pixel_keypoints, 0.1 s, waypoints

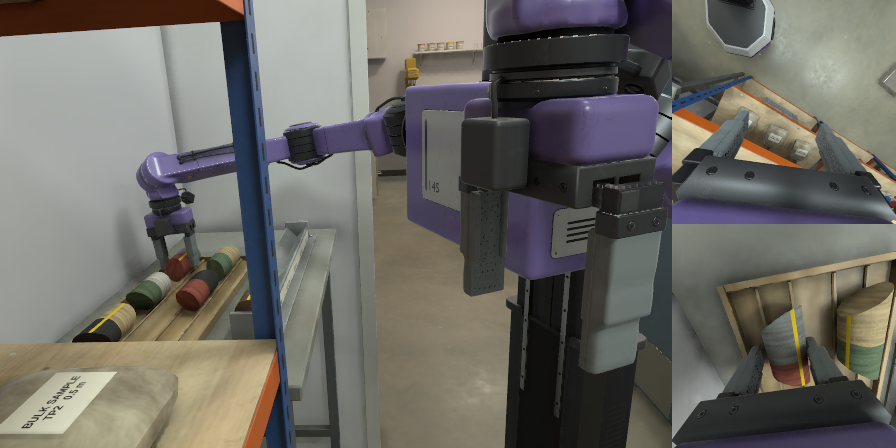R -362 88 1112, 13 95 27, 99 -10 -12, 60. L 122 49 294, 5 96 27, 33 24 -91, 94. Base. Camera 403, -5 -96 -27

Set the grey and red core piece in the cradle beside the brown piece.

R345482500328552498361558503 L710318500 B500500500
